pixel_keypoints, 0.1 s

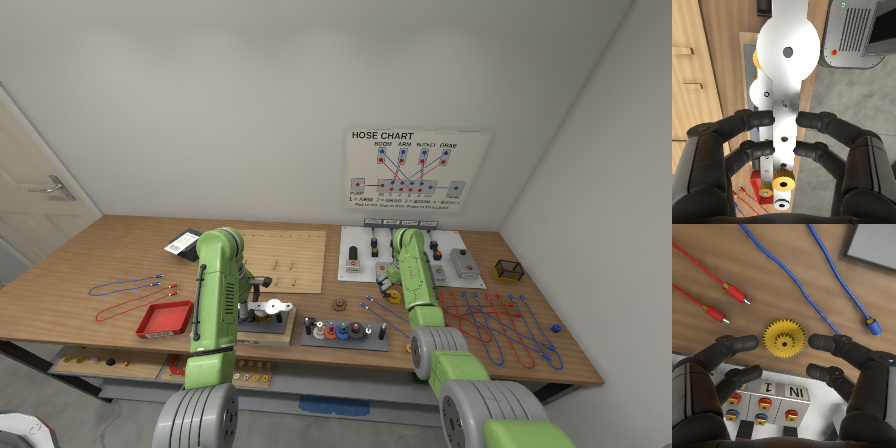R 218 248 862, 0 77 64, -98 12 -15, 48, tips 19 -32 131, 18 32 131, -18 32 131, -18 -32 130. L -255 244 680, 0 77 63, -2 63 -77, 18, tips 18 18 129, 18 -16 130, -18 -16 130, -18 17 130. Base. Camera 778, 0 -77 -63

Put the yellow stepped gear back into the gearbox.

R563572513564601511550605513t500501500i500500500m500500499r500500500 L401586499411629508413618491t500488493i493521487m493521487r493479488 B500500500
